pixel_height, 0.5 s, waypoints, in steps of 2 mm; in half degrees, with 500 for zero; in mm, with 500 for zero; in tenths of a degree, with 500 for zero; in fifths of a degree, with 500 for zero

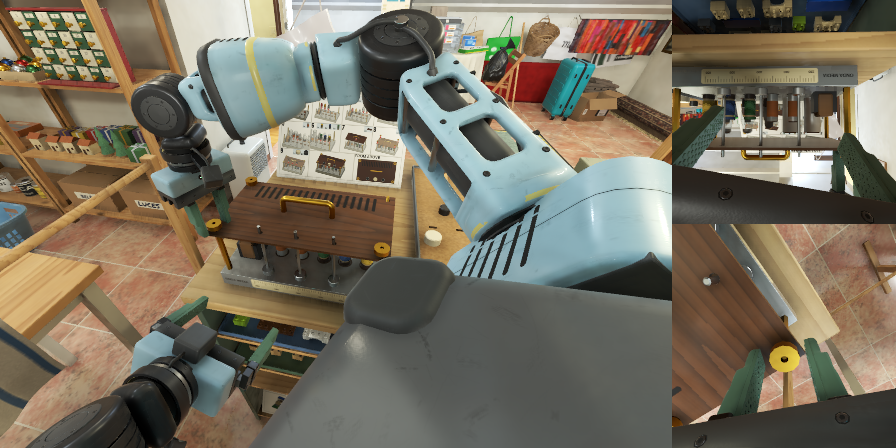R -226 330 398, 1 100 0, -56 0 -83, 39. L -151 381 228, 21 45 87, -92 -20 33, 110. Base. Head -55 40. Camera 1336, 0 64 77, 100 0 0

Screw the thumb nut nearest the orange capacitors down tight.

R213222503499429500500 B500500500 E500500
